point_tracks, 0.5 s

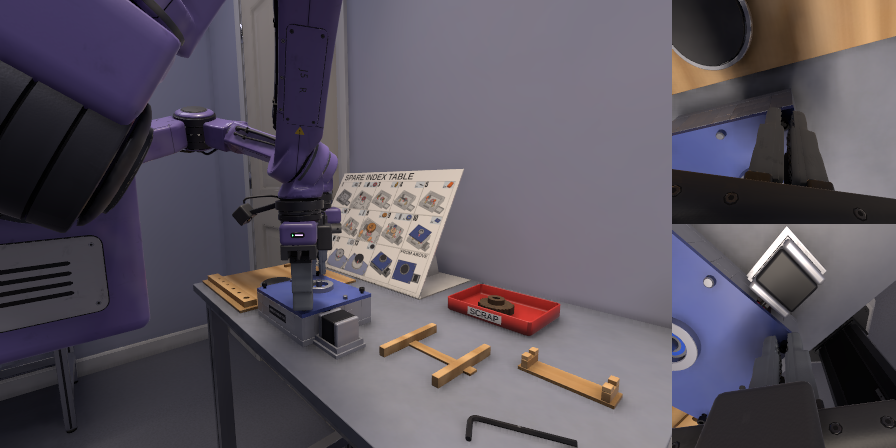R -50 115 506, 2 99 14, 2 14 -99, 9. L -39 90 686, 2 99 14, 98 -5 20, 9. Base. Camera 253, -2 -99 -14
0: (299.3, 220.3, 0.490)
1: (302.9, 295.3, 0.521)
2: (301.5, 302.1, 0.492)
10: (314.6, 208.6, 0.669)
11: (323.1, 266.2, 0.689)
12: (309.4, 267.2, 0.683)
base: (0.000, 0.000, 0.000)

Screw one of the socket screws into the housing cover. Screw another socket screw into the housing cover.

0: (299.9, 221.1, 0.490)
1: (309.4, 298.6, 0.509)
2: (296.4, 300.2, 0.504)
10: (314.2, 208.7, 0.670)
11: (318.2, 267.9, 0.677)
12: (314.4, 265.6, 0.695)
